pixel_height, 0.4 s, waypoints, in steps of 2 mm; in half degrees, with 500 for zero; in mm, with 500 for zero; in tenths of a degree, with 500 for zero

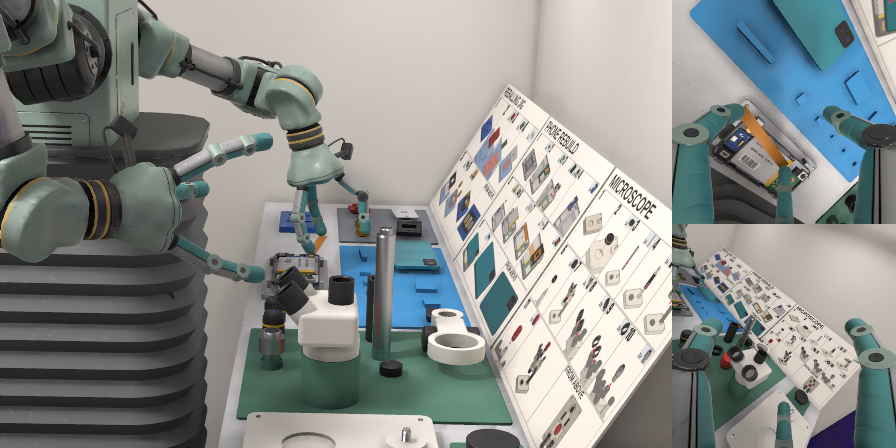R -99 284 1179, 80 7 59, 59 -3 -80, 142, tips 0 -82 147, 71 41 147, -71 41 147. L 6 478 1790, 28 96 -3, 94 -28 -17, 100, tips 0 57 147, 52 -28 147, -51 -28 147. Base. Camera 1313, 1 25 97, 100 -3 0

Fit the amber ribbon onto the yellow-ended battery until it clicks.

R235201514500500500500 L310245409498477504485t500500500i495501500m504501500 B500499500
